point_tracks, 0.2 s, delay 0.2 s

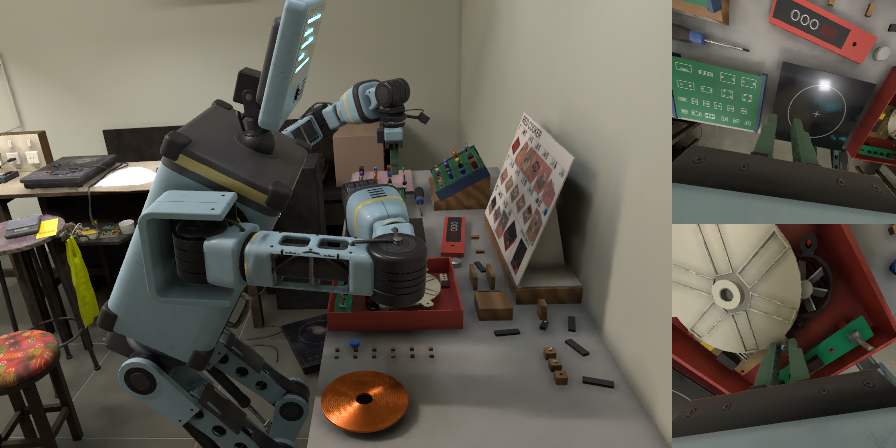R 69 132 1255, 8 91 40, -53 38 -76, 14. L 163 -154 1538, 7 92 39, -9 40 -91, 21. Base. Camera 673, -7 -92 -39
0: (362.4, 233.4, 1.207)
1: (369.0, 278.1, 1.268)
2: (361.7, 284.8, 1.242)
10: (392.4, 124.9, 1.490)
11: (393.7, 169.8, 1.519)
12: (393.6, 165.4, 1.556)
base: (0.000, 0.000, 0.000)

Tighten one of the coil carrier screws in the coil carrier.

0: (362.5, 233.6, 1.206)
1: (362.9, 278.3, 1.269)
2: (368.5, 285.0, 1.240)
10: (392.5, 125.1, 1.491)
11: (393.7, 170.0, 1.519)
12: (393.6, 165.5, 1.556)
